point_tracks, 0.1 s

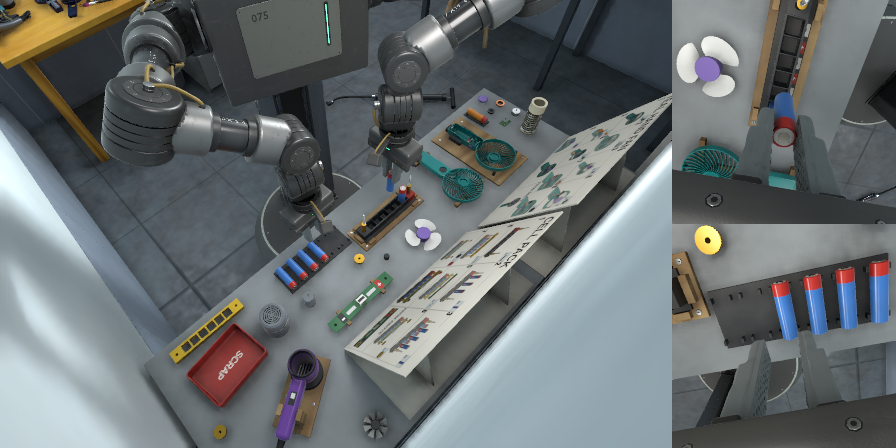R -51 18 957, 8 53 84, -71 62 -32, 24. L 125 -112 941, 4 53 85, -68 -61 41, 17. Base. Camera 924, -6 -52 -85
0: (305.2, 200.6, 0.856)
1: (319.6, 225.0, 0.964)
2: (305.7, 236.9, 0.950)
10: (394.8, 135.8, 0.839)
11: (384.6, 168.8, 0.948)
12: (396.6, 177.8, 0.933)
base: (0.000, 0.000, 0.000)

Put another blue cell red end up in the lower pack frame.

0: (307.0, 207.4, 0.874)
1: (319.7, 230.2, 0.984)
2: (305.8, 241.6, 0.969)
10: (394.7, 135.4, 0.841)
11: (388.0, 170.3, 0.947)
12: (394.5, 175.2, 0.939)
